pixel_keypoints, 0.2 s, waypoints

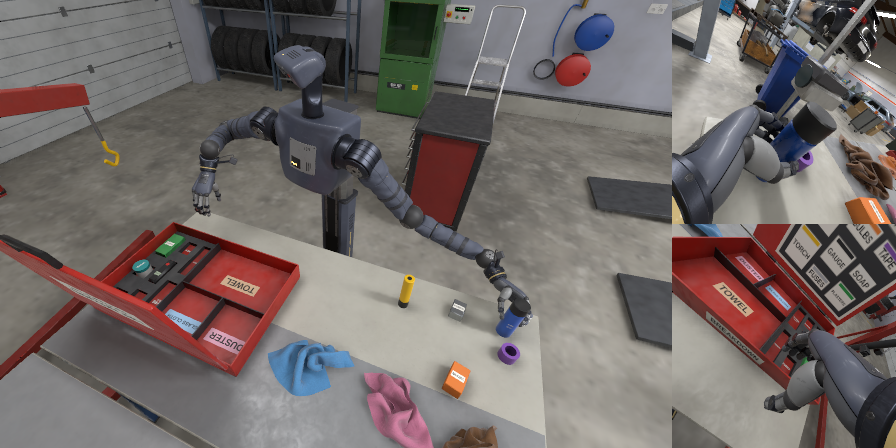R -495 -74 1265, -1 74 67, -22 66 -72, 79, tips 15 -1 124, 21 94 126, 4 94 125, -13 95 122, -27 93 108. L 571 306 1016, -37 82 -44, -92 -26 29, 41, tips 15 -18 124, 21 -74 125, 4 -75 125, -13 -72 122, -28 -72 109. Base. Camera 982, 1 -74 -67

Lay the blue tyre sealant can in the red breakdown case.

R369434500384459503370484496t500500500i500500500m500500500r500500500l500502499 L679587495667634493682641497t502471493i500515497m500509498r500504499l500500500
